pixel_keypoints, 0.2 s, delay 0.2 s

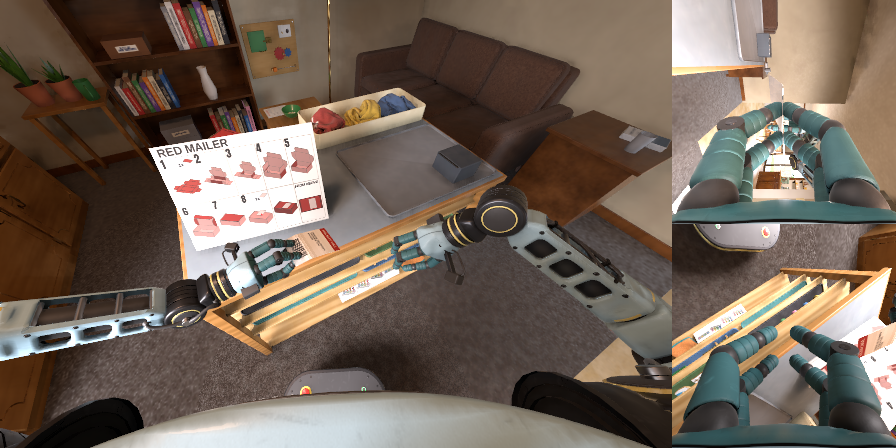R 152 81 518, -50 46 73, -86 -26 -43, 12, tips 18 -14 131, 19 14 131, -19 14 131, -19 -14 131. L -95 61 493, 86 -40 32, 0 -61 -79, 0, tips 18 4 130, 19 -7 130, -19 -6 130, -19 5 130. Base. Head -3 53. Camera 1418, 0 -61 -80

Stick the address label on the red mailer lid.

R608518501568551498560548504t500500500i500500500m500500500r500500500 L402578501455536501457543501t500482490i500527482m500524485r500478487 B445589512
